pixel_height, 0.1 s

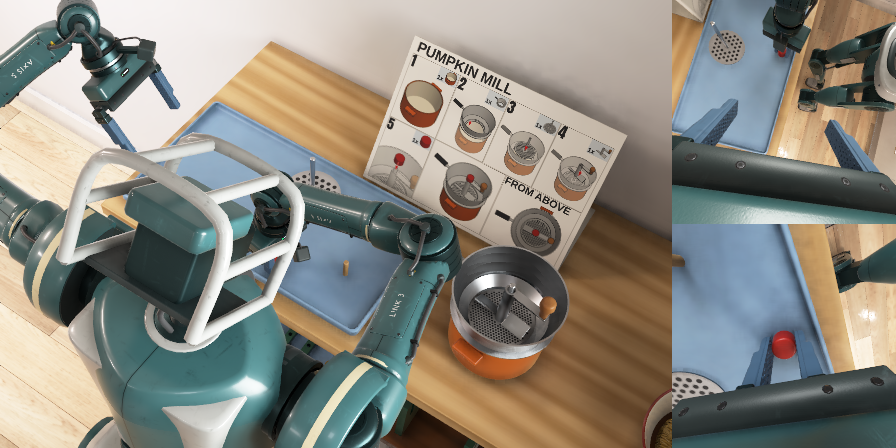R -61 1371 884, 0 100 0, -69 0 -73, 27. L -266 1107 975, 43 87 -24, -49 0 -87, 109. Base. Camera 1393, 3 82 58, 100 -3 0

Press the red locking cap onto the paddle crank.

R276261021500500500473 L150124286 B500500500
